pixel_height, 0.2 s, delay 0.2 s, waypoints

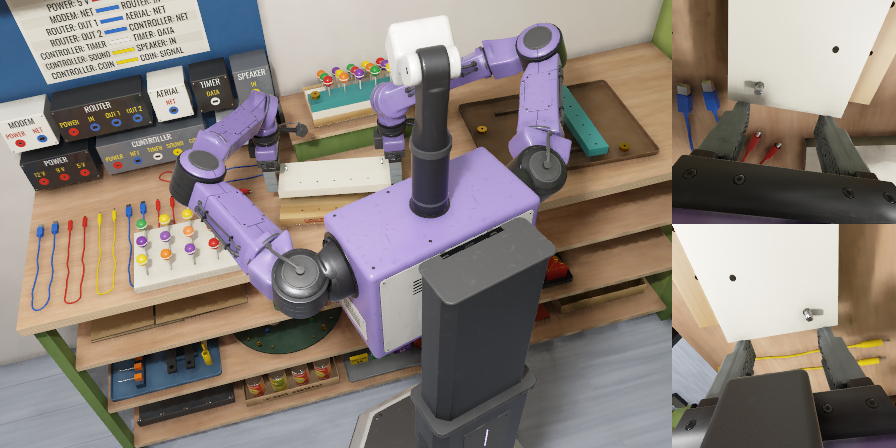R 47 1081 1192, 3 100 -1, 0 1 100, 67. L -260 1081 1191, -2 100 -1, 0 -1 -100, 67. Base. Camera 1159, -7 73 68, 100 9 0

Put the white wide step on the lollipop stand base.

R395173057500500504499 L276182055500499499499 B500500500
